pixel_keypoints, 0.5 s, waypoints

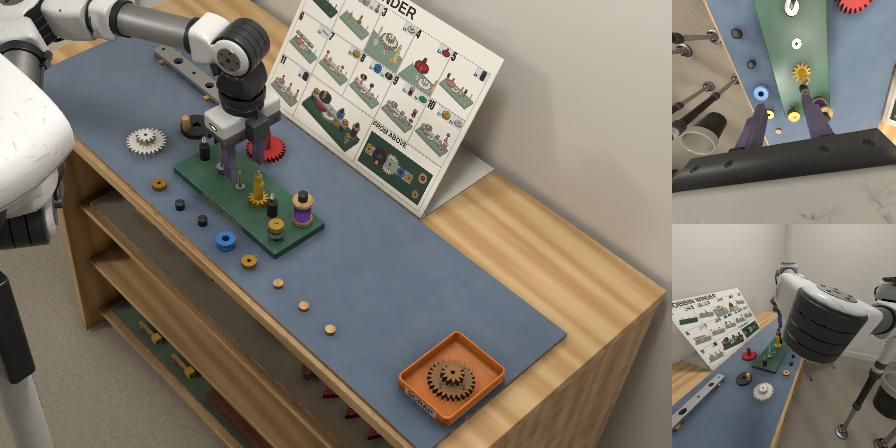R -144 -94 1597, -5 69 72, 73 -47 49, 46. Base. Camera 1235, 5 -69 -72

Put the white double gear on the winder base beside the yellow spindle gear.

R323231557312332555345308554
